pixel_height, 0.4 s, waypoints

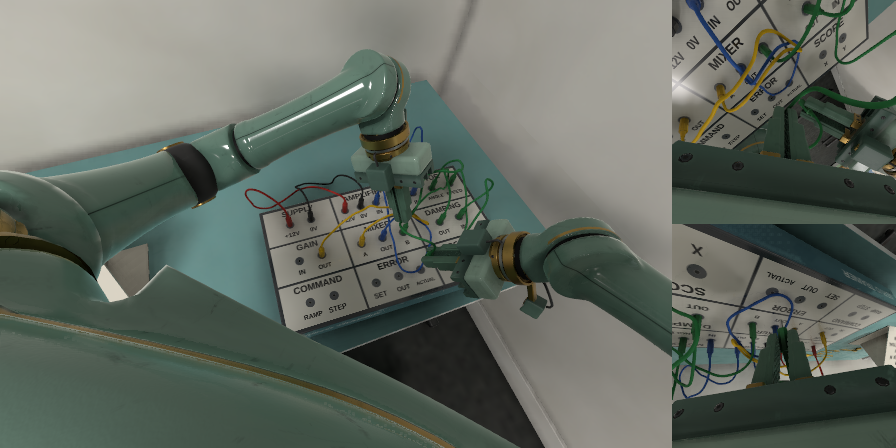R 166 469 202, -53 78 34, -55 0 -84, 11. L 112 426 263, 31 88 -37, 77 -46 -44, 3. Base. Head 26 60. Camera 606, 0 87 49, 100 0 0

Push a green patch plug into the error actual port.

R429261115501500500489 L397220154497502507498 B500500500 E500500
